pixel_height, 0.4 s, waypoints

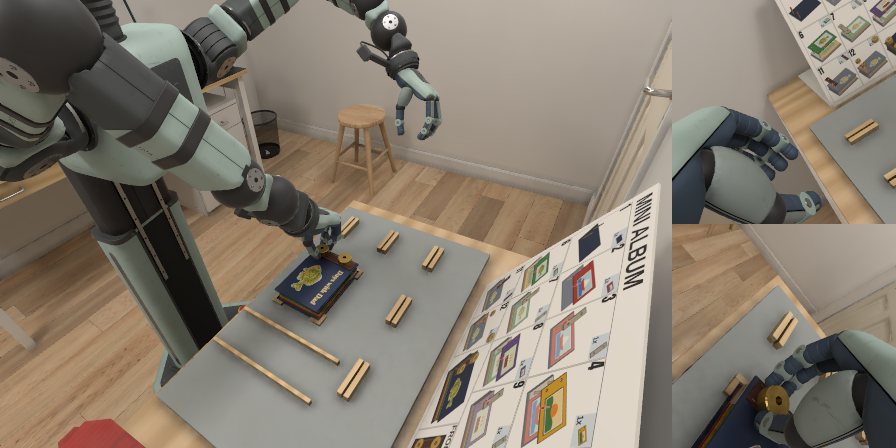R -66 482 520, 0 100 0, 58 0 81, 16, tips 10 24 103, 19 52 104, 5 54 104, -8 34 53. L 121 341 685, -23 91 -35, -83 0 56, 30, tips 13 -18 104, 18 -61 105, 3 -61 105, -11 -61 102. Base. Camera 534, -5 63 77, 100 8 0

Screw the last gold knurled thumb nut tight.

R321248052500547499484t508527489i498489496m500486494r500500497 L411131193500500500501t500500500i500500500m500500500r500500500 B500500500
